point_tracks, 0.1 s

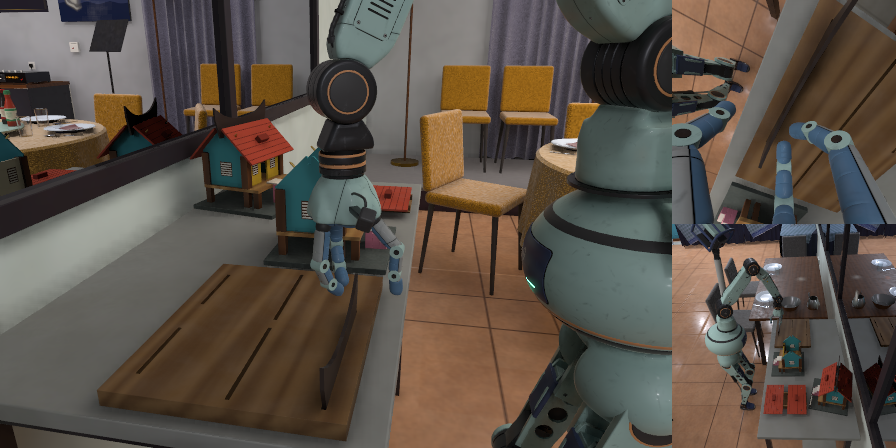R 13 78 677, 3 95 32, -97 -5 24, 50, tips 0 -68 147, 13 8 147, -13 8 146. Base. Camera 388, 0 -94 -33
0: (342.4, 195.1, 0.640)
1: (370.1, 282.3, 0.669)
2: (320.3, 278.4, 0.686)
3: (0.000, -0.068, 0.147)
4: (0.013, 0.008, 0.147)
5: (-0.013, 0.008, 0.146)
base: (0.000, 0.000, 0.000)

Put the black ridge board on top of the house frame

0: (338.6, 215.6, 0.610)
1: (365.0, 305.3, 0.644)
2: (312.8, 300.3, 0.657)
